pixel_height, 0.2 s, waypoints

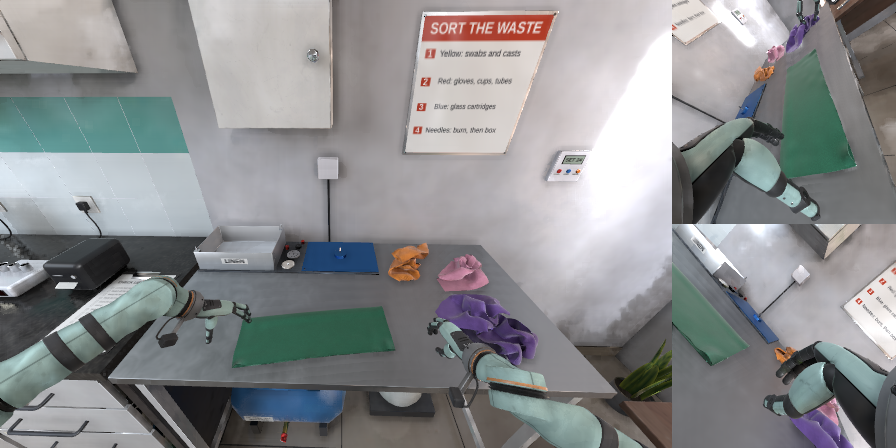R 246 523 337, -7 90 42, -16 -43 89, 26, tips 13 20 105, 18 59 105, 3 59 105. L -277 524 370, 2 100 1, -80 2 -60, 81, tips 12 10 103, 18 -89 104, 4 -89 105. Base. Head 2 27. Camera 600, 0 50 87, 100 0 0

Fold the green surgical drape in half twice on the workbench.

R435340077500500500501t500499500i500500500 L231328071500507500499t500497501i500508501m500503500
